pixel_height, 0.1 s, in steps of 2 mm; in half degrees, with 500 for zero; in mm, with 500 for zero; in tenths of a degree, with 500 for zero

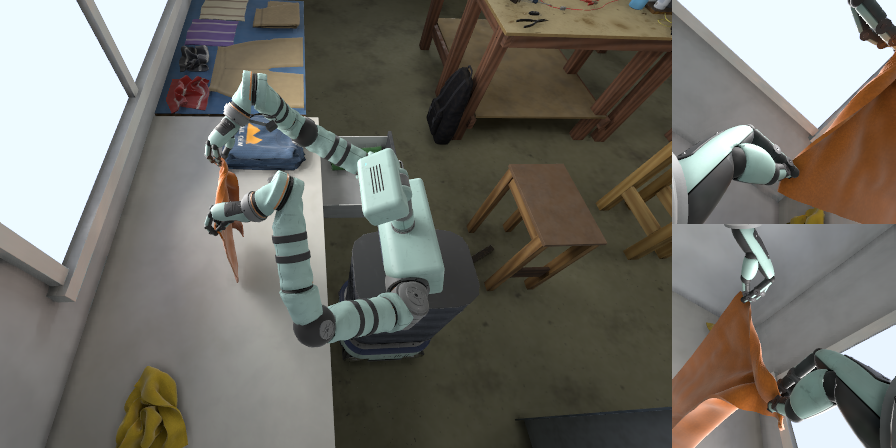R -260 667 597, -27 95 -12, -61 -27 -75, 0, tips 12 29 105, 18 41 105, 3 42 106. L -224 674 400, -36 93 -5, 92 36 14, 0, tips 10 -42 103, 17 -35 103, 4 -47 108. Base. Camera 1932, 5 85 53, 100 -6 0

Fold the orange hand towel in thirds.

R222158636500500501499t506537480i497477487m502486492 L223226632500500501500t507470481i497517490m501519489 B453494502
